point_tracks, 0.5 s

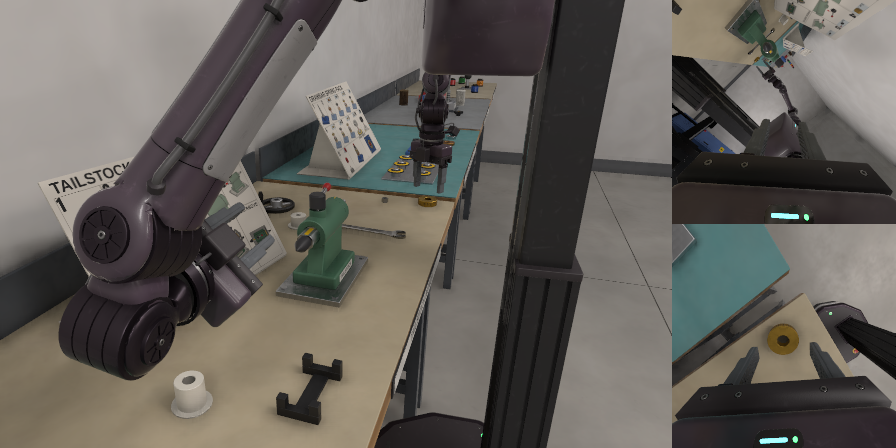R 262 -109 1404, 0 93 38, 66 28 -70, 73. L -101 6 571, 33 -36 87, -67 -74 -5, 40. Base. Camera 494, 0 -92 -38
0: (430.4, 142.5, 1.359)
1: (415.0, 180.7, 1.436)
2: (440.7, 188.2, 1.372)
10: (185.6, 275.5, 0.467)
11: (229.6, 208.9, 0.570)
12: (265.0, 247.3, 0.573)
base: (0.000, 0.000, 0.000)

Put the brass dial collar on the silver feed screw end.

0: (430.0, 154.1, 1.372)
1: (414.7, 191.2, 1.450)
2: (440.2, 199.3, 1.386)
10: (185.6, 275.5, 0.467)
11: (229.7, 208.9, 0.570)
12: (265.1, 247.3, 0.573)
